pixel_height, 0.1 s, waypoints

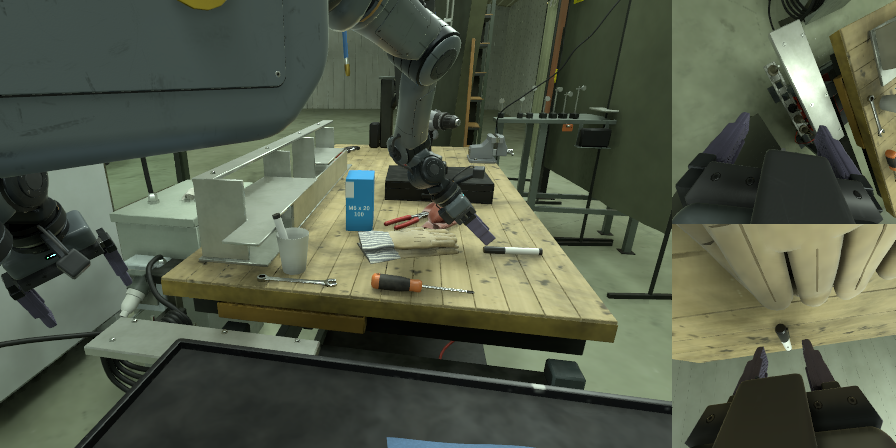R 354 361 916, 70 71 -8, 11 0 99, 50. L -356 289 511, 1 91 42, 76 -28 59, 94. Base. Camera 412, 0 34 94, 100 1 0

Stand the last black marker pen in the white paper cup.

R488241030500499501500 L085293124500500499500 B500500500
